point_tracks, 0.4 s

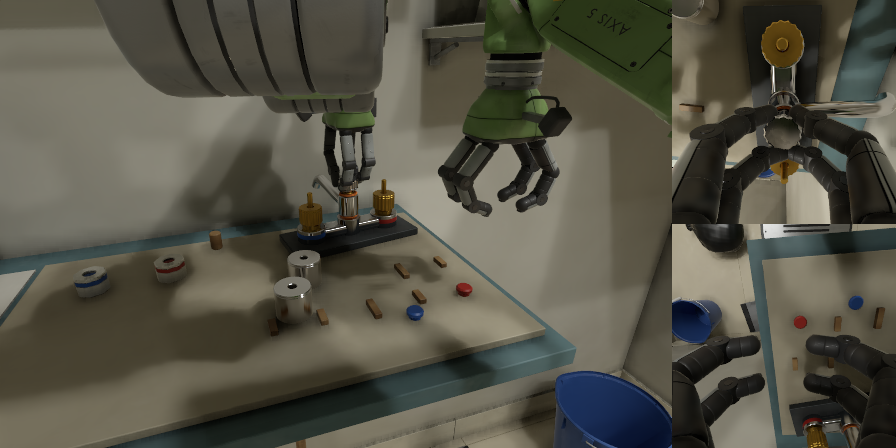R 202 -19 516, 3 91 40, -97 12 -21, 35, tips 19 -26 131, 18 25 131, -18 24 130, -18 -25 131. L 23 -75 696, 3 91 41, -38 -36 85, 9, tips 19 11 145, 18 -13 146, -18 0 141, -18 6 142. Base. Camera 336, -3 -91 -41
0: (506.4, 112.0, 0.468)
1: (511.7, 205.7, 0.522)
2: (473.6, 210.6, 0.510)
3: (0.019, -0.026, 0.131)
4: (0.018, 0.025, 0.131)
5: (-0.018, 0.024, 0.130)
6: (-0.018, -0.025, 0.131)
10: (346.8, 107.8, 0.647)
11: (344.7, 177.1, 0.708)
12: (351.6, 181.6, 0.684)
13: (0.019, 0.011, 0.145)
14: (0.018, -0.013, 0.146)
15: (-0.018, 0.000, 0.141)
16: (-0.018, 0.006, 0.142)
base: (0.000, 0.000, 0.000)

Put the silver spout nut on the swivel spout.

0: (506.2, 112.0, 0.467)
1: (511.8, 205.6, 0.522)
2: (473.4, 210.7, 0.510)
10: (346.3, 109.6, 0.647)
11: (349.9, 179.4, 0.704)
12: (345.3, 182.8, 0.688)
13: (0.017, -0.007, 0.136)
14: (0.024, 0.026, 0.117)
15: (-0.018, 0.022, 0.125)
16: (-0.018, -0.022, 0.124)
